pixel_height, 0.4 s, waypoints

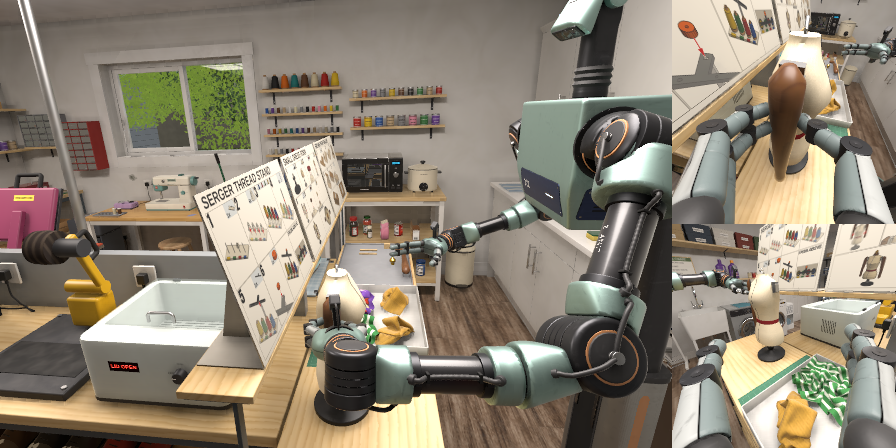R 219 431 1032, -75 0 -66, -66 0 75, 126, tips 0 -75 146, 12 74 147, -12 74 147. L -22 399 616, -12 31 94, 99 1 13, 25, tips 0 22 145, 12 -21 146, -12 -20 146. Base. Camera 692, -1 29 96, 100 4 0

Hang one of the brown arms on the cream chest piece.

R412256261t500500500i500500500m500500500 L331331283500500500485t500467483i500528488m500525490 B500500500
